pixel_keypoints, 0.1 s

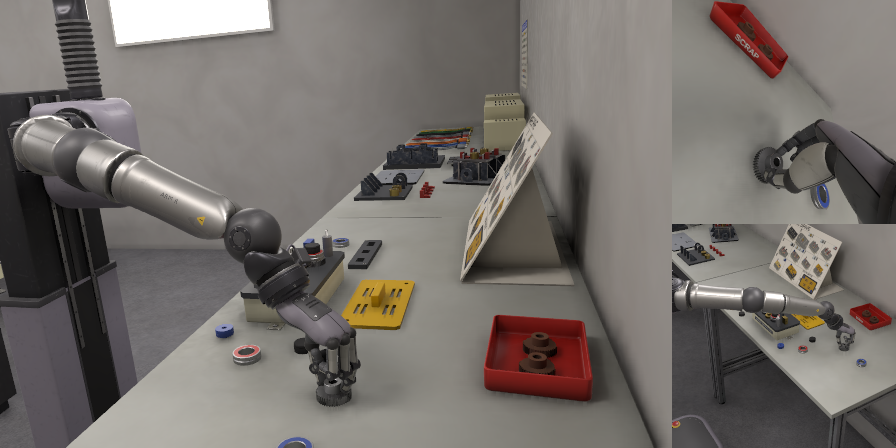R -3 191 682, 7 96 25, 81 9 -58, 11, tips 13 22 105, 13 56 105, 6 36 62, -8 33 55. Base. Camera 380, -8 -96 -25

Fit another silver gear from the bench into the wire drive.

R489594500488727497505735502t500503500i500495500m500500500r500500500 B500500500
